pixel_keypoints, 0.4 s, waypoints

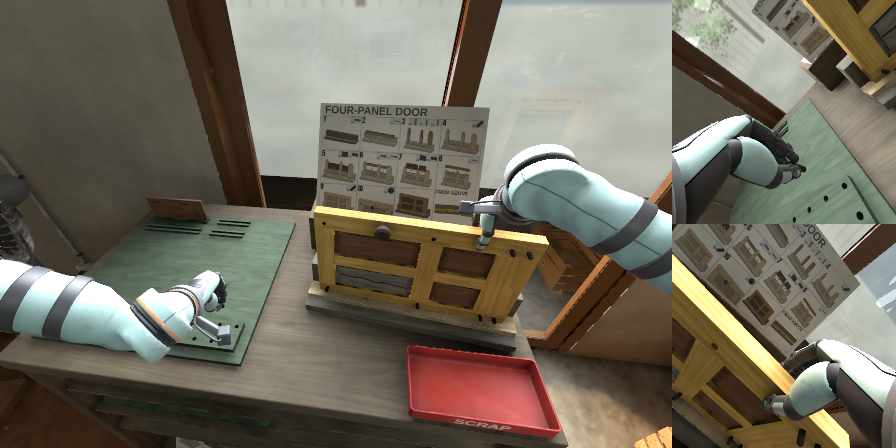R 266 27 544, 1 78 62, 25 -61 76, 17, tips 14 22 105, 20 52 105, 6 52 105. L -229 151 575, -5 58 82, 1 82 -58, 1, tips 13 -31 105, 20 -44 105, 5 -45 106. Base. Head 14 36. Camera 1459, -1 -78 -63

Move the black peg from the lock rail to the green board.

R664436500642526510641515490t502518495i498491497m499492497 L325586592347651535350634548t500498499i500500500m500502499 B500499500
